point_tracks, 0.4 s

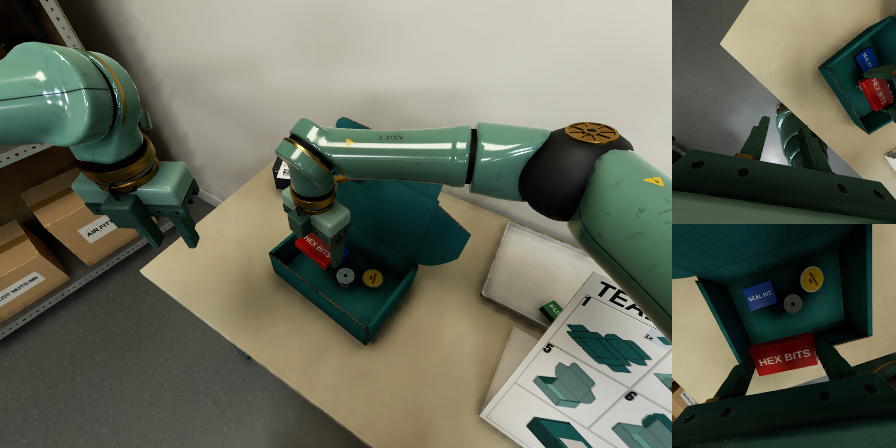R -32 41 569, 1 65 76, 73 52 -44, 79. L -227 19 434, -1 62 78, 100 3 -1, 40. Base. Head 0 50. Camera 607, 0 -64 -77
0: (313.7, 199.6, 0.478)
1: (299.3, 231.1, 0.592)
2: (337.4, 260.9, 0.547)
10: (128.4, 172.2, 0.340)
11: (193.9, 237.1, 0.433)
12: (151.3, 235.8, 0.434)
base: (0.000, 0.000, 0.000)
head: (0.001, 0.873)

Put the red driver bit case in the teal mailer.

0: (308.8, 227.7, 0.546)
1: (296.7, 252.4, 0.657)
2: (329.3, 276.9, 0.619)
10: (128.4, 172.3, 0.340)
11: (194.0, 237.2, 0.433)
12: (151.3, 235.9, 0.434)
